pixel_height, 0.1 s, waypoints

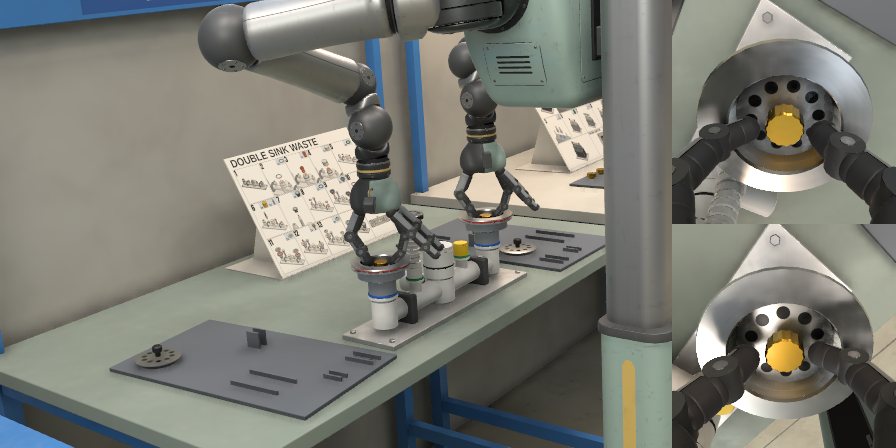R 264 492 1897, 0 100 0, 100 0 5, 30, tips 0 -25 145, 23 99 132, 0 23 146, -23 97 134. L 36 490 1632, 0 100 0, -97 0 24, 30, tips 0 25 145, 23 -102 129, 0 -23 147, -23 -103 129. Base. Camera 641, -2 25 97, 100 9 0

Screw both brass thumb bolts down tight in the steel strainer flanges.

R484210149500392500501t500500500i500501499m500500500r500503497 L380256150500485500499t500500500i500501500m500501500r500499500 B500500500
